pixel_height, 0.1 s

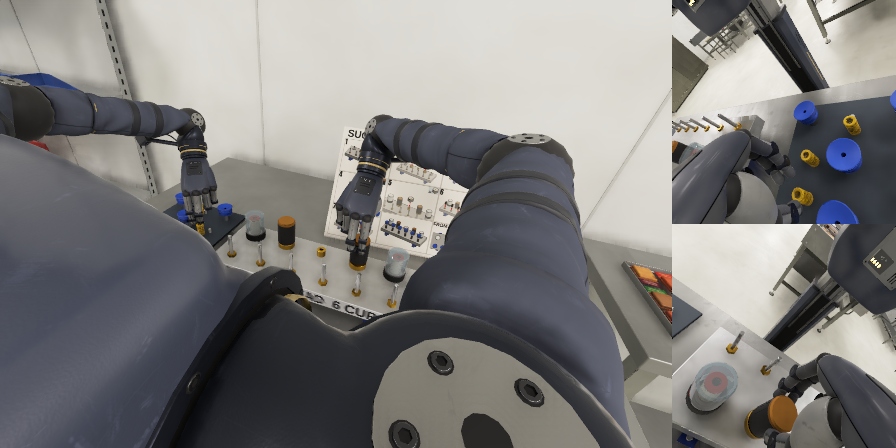R 83 372 499, 0 100 0, -38 0 -93, 30, tips 15 23 124, 24 67 126, 6 68 125, -10 40 62, -21 39 55. L -314 430 643, 0 100 0, -36 0 93, 24, tips 15 -27 124, 23 -66 126, 6 -66 125, -10 -40 66, -21 -39 59. Base. Camera 489, 5 55 83, 100 -8 0

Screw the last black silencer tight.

R360241117501556500485t502519495i498488497m500491497r500500497l500500498 L196214059500500500501t500500500i500500500m500500500r500500500l501500499 B500500500
